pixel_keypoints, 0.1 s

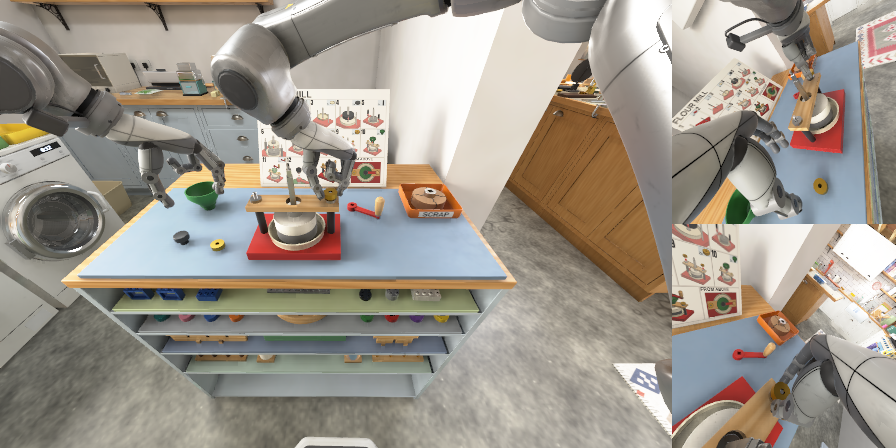R -12 -67 457, 0 77 64, 95 -20 24, 12, tips 15 31 134, 16 70 135, 7 48 67, -11 47 60. L -272 -59 428, -1 77 64, -75 42 -51, 70, tips 12 -8 134, 26 -93 136, 7 -94 135, -11 -43 71. Camera 383, 0 -77 -63

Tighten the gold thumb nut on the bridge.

R491358501488450503498449496t501510497i502488497m500500500r500499500 L328355499334465503380442496t500499500i500500500r500500500
